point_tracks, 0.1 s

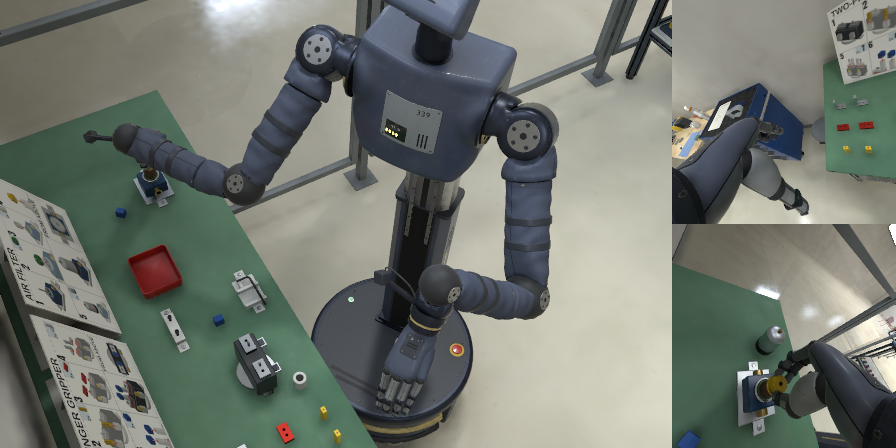R -484 -162 2040, -2 60 80, 11 -79 60, 17, tips 14 30 124, 25 63 126, 5 62 125, -10 41 58, -21 40 53. L 113 289 1477, -2 60 80, 48 -70 53, 96, tips 15 12 123, 21 -106 124, 4 -106 125, -13 -107 122, -28 -104 102. Base. Camera 1658, 2 -60 -80
0: (138.5, 127.5, 1.944)
1: (144.8, 165.5, 2.029)
2: (148.5, 154.8, 2.051)
3: (0.014, 0.030, 0.124)
4: (0.025, 0.063, 0.126)
5: (0.005, 0.062, 0.125)
6: (-0.010, 0.041, 0.058)
7: (-0.021, 0.040, 0.053)
10: (401.2, 347.8, 1.381)
11: (408.9, 353.7, 1.508)
12: (381.5, 403.6, 1.446)
13: (0.015, 0.012, 0.123)
14: (0.021, -0.106, 0.124)
15: (0.004, -0.106, 0.125)
16: (-0.013, -0.107, 0.122)
17: (-0.028, -0.104, 0.102)
base: (0.000, 0.000, 0.000)

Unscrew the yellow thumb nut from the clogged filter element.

0: (138.1, 127.8, 1.944)
1: (147.2, 163.5, 2.033)
2: (145.5, 157.3, 2.046)
3: (0.018, 0.059, 0.112)
4: (0.021, 0.045, 0.119)
5: (0.006, 0.049, 0.119)
6: (-0.010, 0.041, 0.057)
7: (-0.021, 0.041, 0.052)
10: (400.7, 347.8, 1.381)
11: (408.4, 353.7, 1.508)
12: (381.1, 403.7, 1.446)
